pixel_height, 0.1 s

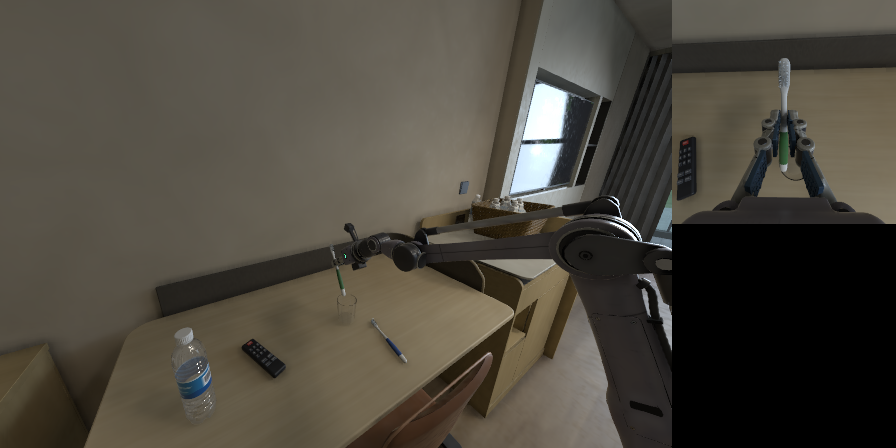R 6 369 716, -46 59 66, 85 8 53, 9. Camera 592, 0 30 95, 100 0 0

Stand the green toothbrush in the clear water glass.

R339262214513496502491
